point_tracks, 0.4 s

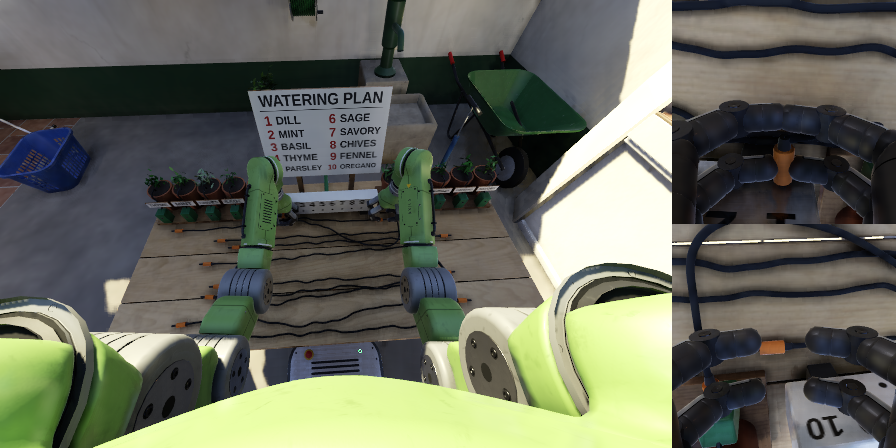R 163 -26 787, -14 50 85, -99 -2 -15, 25, tips 18 -20 130, 18 20 130, -18 20 130, -18 -20 131. L -190 -10 818, 0 52 86, -100 7 -4, 0, tips 18 3 130, 18 -6 130, -18 -11 129, -18 11 129. Base. Camera 731, 0 -53 -85
0: (393.8, 194.9, 0.685)
1: (387.5, 215.9, 0.791)
2: (375.3, 215.6, 0.784)
3: (0.018, -0.020, 0.130)
4: (0.018, 0.020, 0.130)
5: (-0.018, 0.020, 0.130)
6: (-0.018, -0.020, 0.131)
10: (275.4, 200.3, 0.715)
11: (280.2, 220.4, 0.818)
12: (285.7, 220.0, 0.818)
13: (0.018, 0.003, 0.130)
14: (0.018, -0.006, 0.130)
15: (-0.018, -0.011, 0.129)
16: (-0.018, 0.011, 0.129)
base: (0.000, 0.000, 0.000)

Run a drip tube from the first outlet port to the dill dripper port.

0: (393.6, 194.8, 0.686)
1: (387.4, 215.7, 0.792)
2: (375.1, 215.4, 0.785)
3: (0.018, -0.021, 0.130)
4: (0.018, 0.021, 0.130)
5: (-0.018, 0.020, 0.131)
6: (-0.018, -0.021, 0.131)
10: (275.3, 197.9, 0.719)
11: (280.0, 218.2, 0.821)
12: (285.5, 217.8, 0.822)
13: (0.018, -0.016, 0.113)
14: (0.018, 0.024, 0.104)
15: (-0.018, 0.016, 0.108)
16: (-0.018, -0.016, 0.108)
